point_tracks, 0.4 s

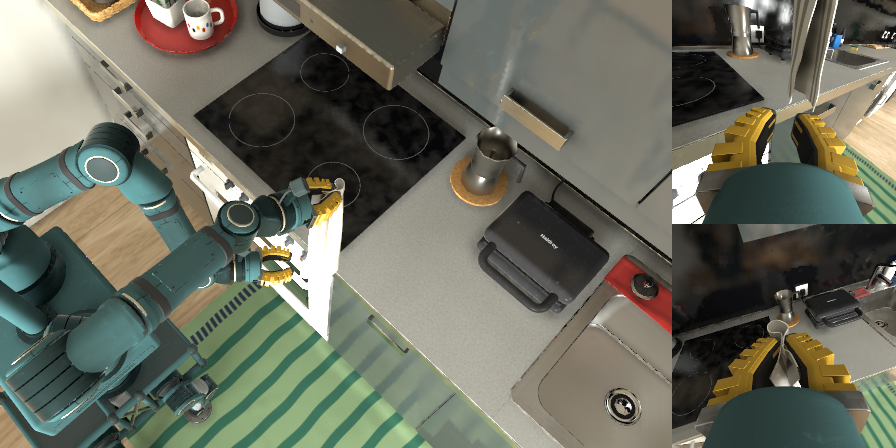R -12 -52 1080, 78 -29 56, 54 76 -36, 0. L -113 94 1372, 98 -3 21, 12 92 -38, 20. Camera 2226, 3 -45 -89
0: (273.5, 213.3, 1.014)
1: (325.5, 190.6, 1.084)
2: (331.6, 198.9, 1.077)
10: (233.4, 266.5, 1.346)
11: (286.7, 272.2, 1.364)
12: (285.2, 255.7, 1.380)

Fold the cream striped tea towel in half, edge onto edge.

0: (273.5, 213.4, 1.013)
1: (325.7, 190.7, 1.084)
2: (331.6, 198.9, 1.077)
10: (246.4, 267.4, 1.347)
11: (299.6, 271.1, 1.367)
12: (297.5, 255.4, 1.382)
